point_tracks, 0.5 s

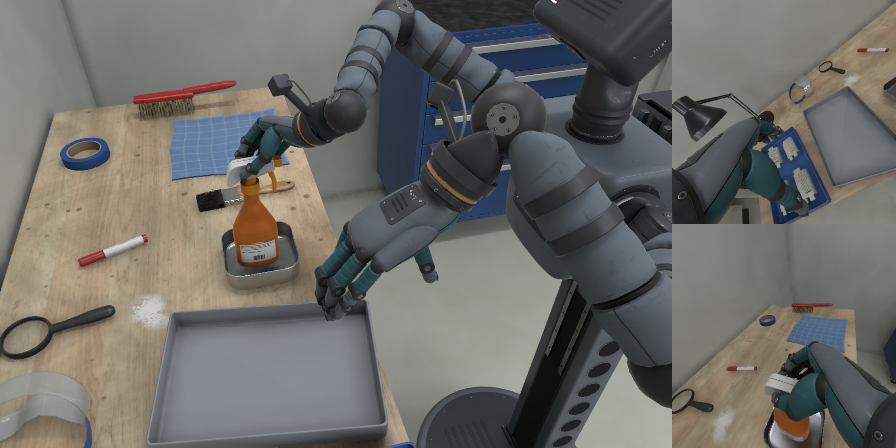R -157 -96 921, -64 71 30, -34 -61 71, 18, tips 15 29 124, 20 62 125, 4 62 125, -12 59 122, -28 60 109. L 47 65 590, 2 76 65, 97 -17 17, 96, tips 15 12 123, 21 -106 124, 4 -106 125, -13 -107 122, -28 -104 102. Camera 754, -1 -76 -65
0: (286.0, 112.0, 0.885)
1: (245.2, 172.4, 0.907)
2: (240.2, 160.4, 0.934)
3: (0.015, 0.029, 0.124)
4: (0.020, 0.062, 0.125)
5: (0.004, 0.062, 0.125)
6: (-0.012, 0.059, 0.122)
7: (-0.028, 0.060, 0.109)
10: (382.9, 195.2, 0.512)
11: (428.5, 272.8, 0.600)
12: (326.4, 292.5, 0.580)
13: (0.015, 0.012, 0.123)
14: (0.021, -0.106, 0.124)
15: (0.004, -0.106, 0.125)
16: (-0.013, -0.107, 0.122)
17: (-0.028, -0.104, 0.102)

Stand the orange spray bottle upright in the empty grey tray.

0: (285.0, 83.2, 0.853)
1: (241.5, 144.2, 0.880)
2: (238.4, 137.1, 0.896)
3: (0.018, 0.057, 0.113)
4: (0.020, 0.043, 0.119)
5: (0.004, 0.050, 0.121)
6: (-0.012, 0.054, 0.120)
7: (-0.028, 0.057, 0.109)
10: (384.3, 194.8, 0.511)
11: (429.4, 272.6, 0.600)
12: (327.3, 292.2, 0.580)
